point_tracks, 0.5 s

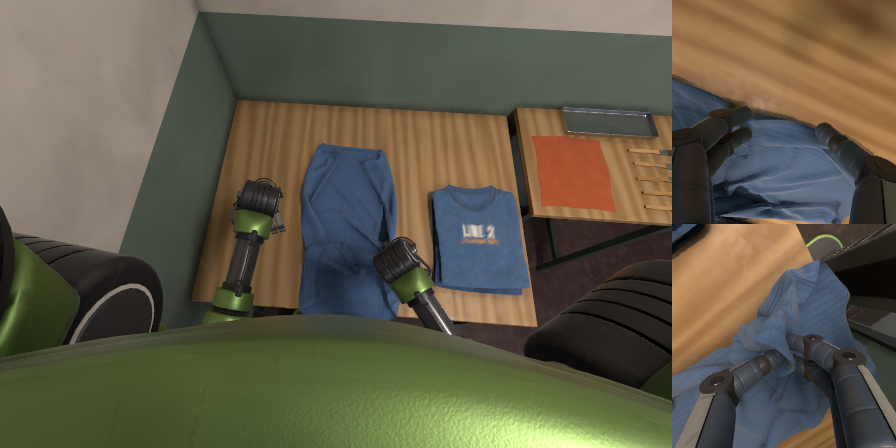R 150 132 861, -6 47 88, -54 73 -43, 0, tips 0 -6 142, 12 8 145, -12 7 145. L -176 -24 887, 3 40 92, -27 -88 39, 62, tips 0 41 146, 12 -39 146, -12 -39 147. Base. Camera 977, 0 -35 -94
0: (398.6, 253.4, 0.756)
1: (389.9, 266.9, 0.865)
2: (386.6, 272.6, 0.857)
3: (0.000, -0.006, 0.142)
4: (0.012, 0.008, 0.145)
5: (-0.012, 0.007, 0.145)
10: (264.6, 194.7, 0.777)
11: (271.9, 202.7, 0.904)
12: (277.3, 227.3, 0.871)
13: (0.000, 0.041, 0.146)
14: (0.012, -0.039, 0.146)
15: (-0.012, -0.039, 0.147)
base: (0.000, 0.000, 0.000)

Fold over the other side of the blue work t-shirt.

0: (372.3, 257.4, 0.772)
1: (365.8, 268.9, 0.884)
2: (363.8, 275.2, 0.875)
3: (0.000, 0.013, 0.131)
4: (0.012, -0.009, 0.137)
5: (-0.012, -0.009, 0.137)
10: (264.6, 194.7, 0.778)
11: (271.9, 202.6, 0.904)
12: (277.3, 227.3, 0.871)
